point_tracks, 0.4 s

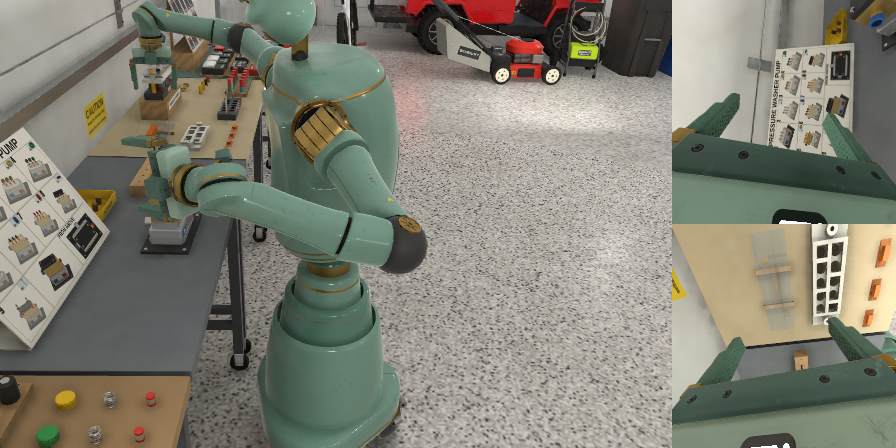R -578 -443 1824, -4 87 49, 99 -3 14, 110. L -340 -84 980, -81 -16 57, 10 91 39, 110. Base. Camera 1567, 4 -87 -49
0: (150.3, 46.2, 1.765)
1: (133.6, 84.5, 1.815)
2: (175.5, 84.7, 1.832)
10: (183.6, 182.4, 0.912)
11: (146.3, 209.1, 1.005)
12: (128.6, 137.5, 0.954)
base: (0.000, 0.000, 0.000)

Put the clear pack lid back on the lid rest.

0: (150.5, 27.9, 1.705)
1: (133.1, 68.7, 1.749)
2: (176.9, 67.7, 1.778)
10: (183.6, 182.3, 0.912)
11: (146.4, 209.1, 1.005)
12: (128.7, 137.4, 0.954)
